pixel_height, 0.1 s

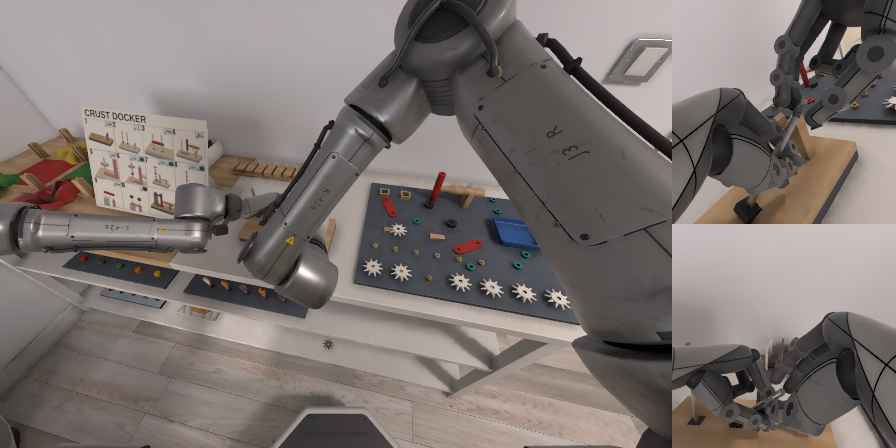R -97 408 404, -42 70 58, 40 -43 81, 16, tips 16 35 134, 26 67 135, 7 67 135, -11 44 72. L -116 471 440, 48 87 0, -70 39 -60, 0, tips 19 -52 132, 28 -57 136, 6 -44 131, -11 -47 61. Base. Head 0 46. Camera 532, 0 72 70, 100 0 0

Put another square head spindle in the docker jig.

R293220119500500500499t500500500i500500500m500500500r500500500 L292227061t502482491i494515493m499503498r500500500 B500500500 E500500
